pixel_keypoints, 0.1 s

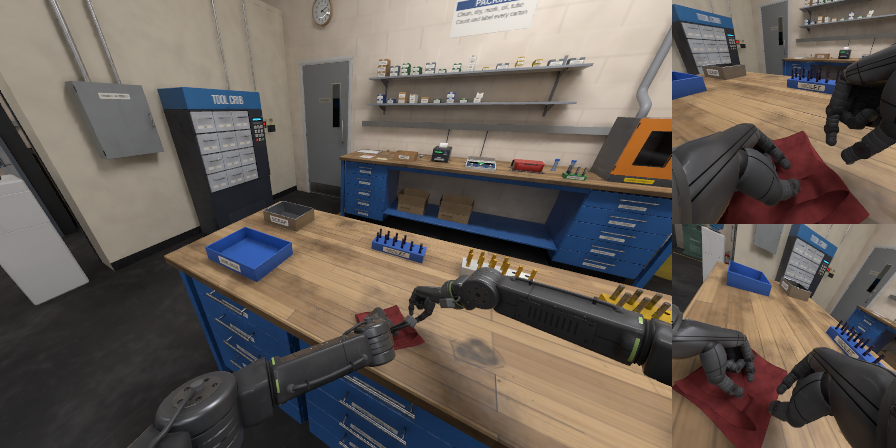R 212 245 602, -29 89 35, -36 -44 82, 4, tips 13 28 104, 13 51 106, 5 37 62, -8 34 55, -18 33 50. L 155 285 617, 59 59 55, 34 43 -84, 7, tips 13 -25 104, 13 -53 105, 6 -37 62, -8 -34 55, -17 -33 50. Camera 1432, 0 -89 -46

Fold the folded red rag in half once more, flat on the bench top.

R597581500581641495574627506t500500501i499501499m500500500r500500500l500500500 L533627501557655507553648496t498500500i499499500m500500499r500500500l499500499
